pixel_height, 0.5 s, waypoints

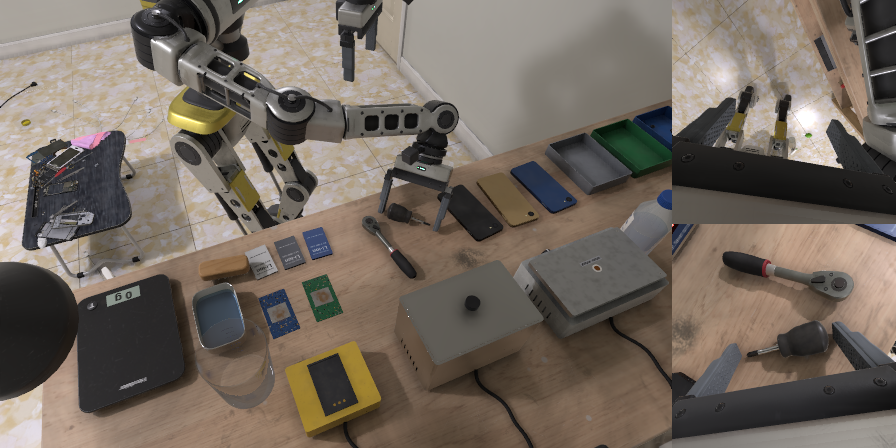R 135 716 584, -25 81 -53, -90 0 43, 110. L 36 487 808, 0 100 0, -39 0 -92, 110. Camera 732, -2 78 62, 100 3 0

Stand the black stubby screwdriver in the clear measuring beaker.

R410208041501498500500
